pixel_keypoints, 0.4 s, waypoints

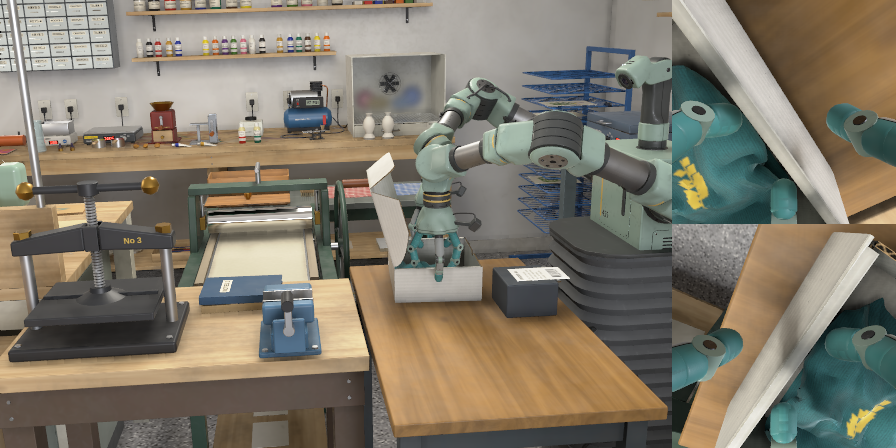R 244 40 1851, 3 96 27, -1 27 -96, 57, tips 0 -36 146, 32 18 147, -32 18 147. L 225 103 1637, 3 96 26, -1 26 -96, 58, tips 0 37 146, 32 -19 146, -32 -19 147. Base. Camera 622, -3 -96 -27

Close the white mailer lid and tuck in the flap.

R596432494594497492596508496t500500500i500500500m500500500 L600466494601550497597536493t500500500i499500500m500500500 B500499500
